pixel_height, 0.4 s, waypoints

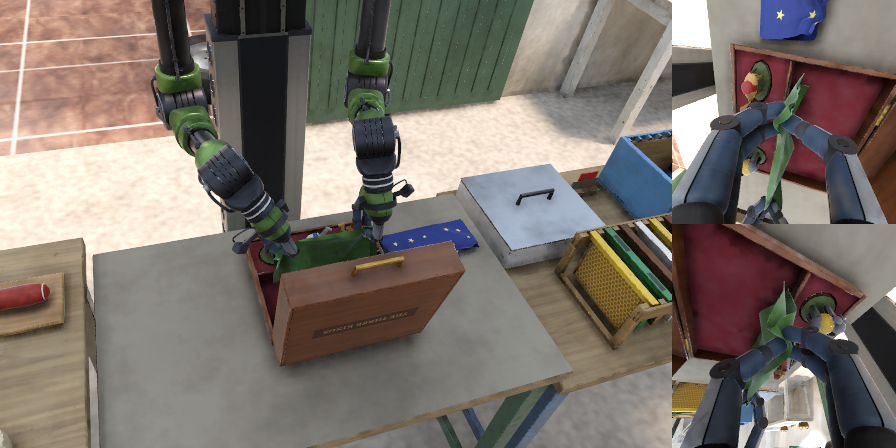R -36 859 772, 23 93 28, -75 -2 66, 0, tips 0 -5 142, 12 7 144, -12 6 144. L 137 855 832, -6 98 20, 37 21 -90, 0, tips 0 4 142, 12 -7 145, -12 -7 144. Base. Camera 985, 6 71 70, 100 -9 0

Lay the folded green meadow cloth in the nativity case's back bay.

R281248113505499501500t500515492i500489495m500488494 L363232115503500502500t500486493i500513494m500512494 B500500500
